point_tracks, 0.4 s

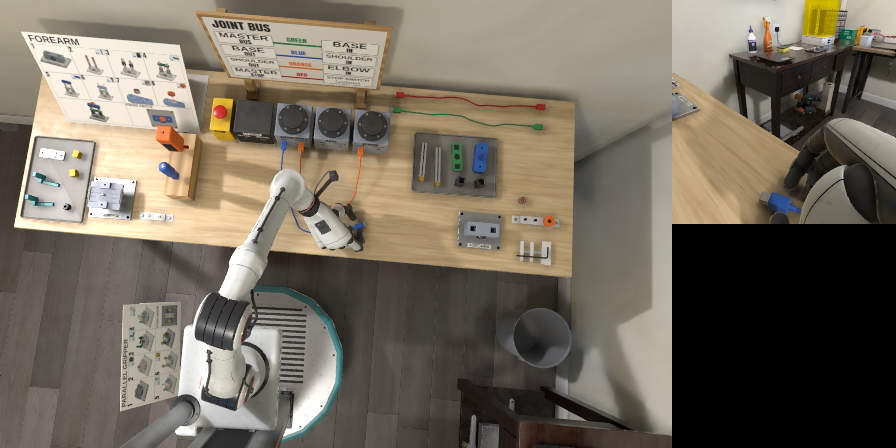R 66 5 1409, 50 -6 86, 34 93 -13, 16, tips 24 40 154, 24 94 157, 9 62 105, -14 57 94, -30 55 85. Base. Camera 2205, 0 -14 -99
0: (336.8, 227.6, 1.305)
1: (354.5, 219.2, 1.411)
2: (358.7, 230.3, 1.406)
3: (0.024, 0.040, 0.154)
4: (0.024, 0.094, 0.157)
5: (0.009, 0.062, 0.105)
6: (-0.014, 0.057, 0.094)
7: (-0.030, 0.055, 0.085)
base: (0.000, 0.000, 0.000)

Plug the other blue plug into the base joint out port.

0: (337.4, 227.7, 1.312)
1: (355.0, 219.2, 1.417)
2: (359.1, 230.2, 1.413)
4: (0.024, 0.093, 0.156)
6: (-0.014, 0.057, 0.093)
7: (-0.030, 0.055, 0.084)
